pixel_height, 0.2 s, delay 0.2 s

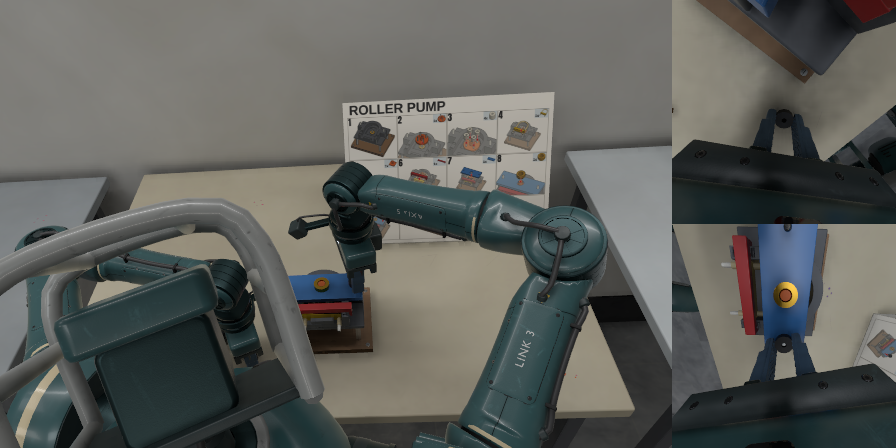R -18 689 560, 0 100 0, -24 0 97, 22. L -215 797 483, -1 100 1, 38 1 -93, 23. Base. Camera 814, -5 70 71, 100 7 0

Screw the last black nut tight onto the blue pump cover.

R354279124500557500515 L249355017500500500477 B500500500
